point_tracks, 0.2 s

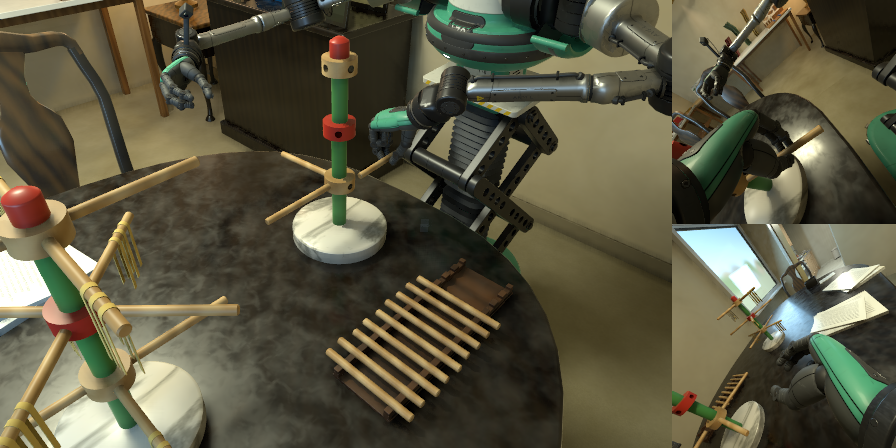R -285 -263 1006, 69 62 -37, -70 43 -57, 30, tips 15 24 124, 24 69 126, 6 69 125, -10 40 67, -21 39 59. L 108 -137 981, -10 72 68, 71 53 -46, 7, tips 15 -36 125, 23 -59 125, 6 -58 125, -10 -42 56, -22 -42 51. Base. Camera 627, 0 -79 -61
0: (164.8, 66.4, 1.051)
1: (207.5, 92.3, 1.020)
2: (186.5, 99.2, 0.992)
3: (0.015, 0.024, 0.124)
4: (0.024, 0.069, 0.126)
5: (0.006, 0.069, 0.125)
6: (-0.010, 0.040, 0.067)
7: (-0.021, 0.039, 0.059)
10: (399.7, 101.9, 0.899)
11: (393.5, 158.2, 0.975)
12: (383.3, 151.9, 0.988)
13: (0.015, -0.036, 0.125)
14: (0.023, -0.059, 0.125)
15: (0.006, -0.058, 0.125)
16: (-0.010, -0.042, 0.056)
17: (-0.022, -0.042, 0.051)
base: (0.000, 0.000, 0.000)

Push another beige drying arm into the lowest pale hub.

0: (164.7, 66.2, 1.050)
1: (207.3, 92.1, 1.020)
2: (186.5, 99.0, 0.992)
5: (0.006, 0.069, 0.126)
10: (397.3, 101.0, 0.904)
11: (390.2, 156.1, 0.982)
12: (383.0, 151.3, 0.991)
13: (0.016, -0.048, 0.121)
14: (0.022, -0.054, 0.123)
15: (0.006, -0.052, 0.122)
17: (-0.021, -0.041, 0.052)
